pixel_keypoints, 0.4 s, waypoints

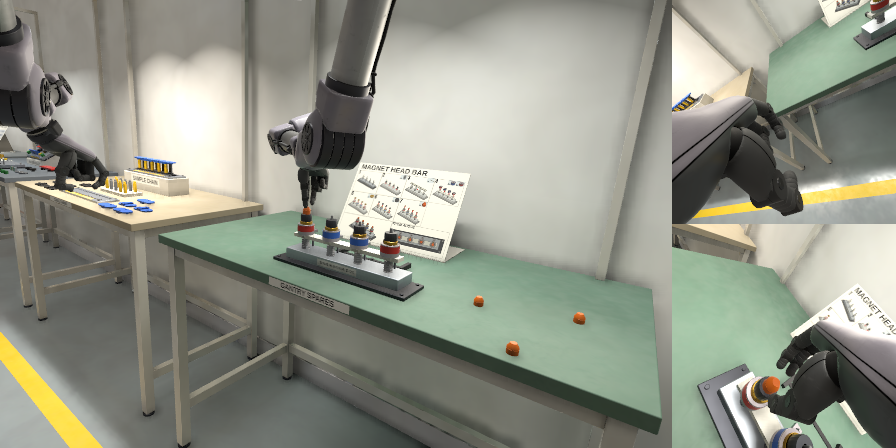R -81 -64 1110, -5 97 23, 13 -22 97, 34, tips 14 23 124, 23 73 125, 5 71 125, -11 41 63, -27 39 56. L -607 -79 941, -5 97 23, -35 20 -91, 26, tips 16 -18 109, 23 -75 110, 5 -43 74, -11 -40 66, -27 -38 59. Base. Camera 1235, 5 -97 -23

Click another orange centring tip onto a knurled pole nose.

R509386467503455463508451471t501497501i500500500m500501500r500500502l500499504 L242373500237451497257447504t500500500i500500500m500500499r500500500l500500500 B500500500
